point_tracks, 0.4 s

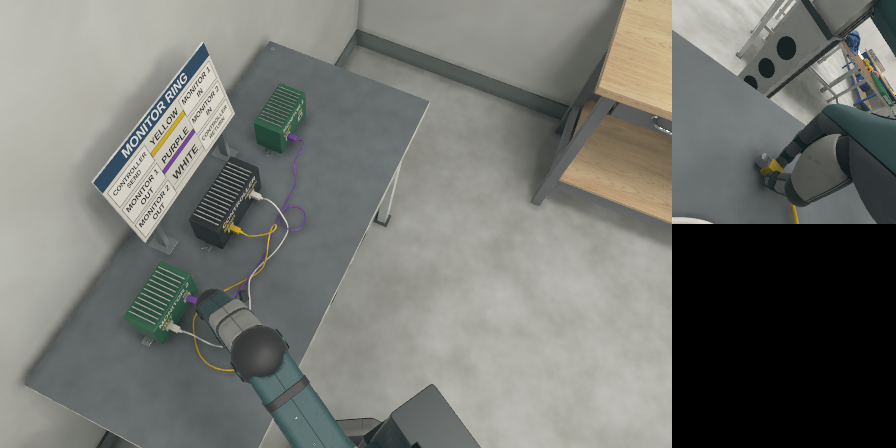R -212 354 1429, -11 51 85, 72 64 -29, 0, tips 17 36 123, 16 56 124, 6 45 63. Base. Camera 1454, 3 -46 -89
0: (250.8, 347.2, 1.326)
1: (248.8, 359.7, 1.432)
2: (254.1, 365.3, 1.426)
3: (0.017, 0.036, 0.123)
4: (0.016, 0.056, 0.124)
5: (0.006, 0.045, 0.063)
base: (0.000, 0.000, 0.000)

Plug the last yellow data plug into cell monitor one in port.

0: (255.6, 343.2, 1.299)
1: (252.0, 354.5, 1.405)
2: (257.3, 360.4, 1.400)
3: (0.018, 0.058, 0.114)
4: (0.020, 0.034, 0.114)
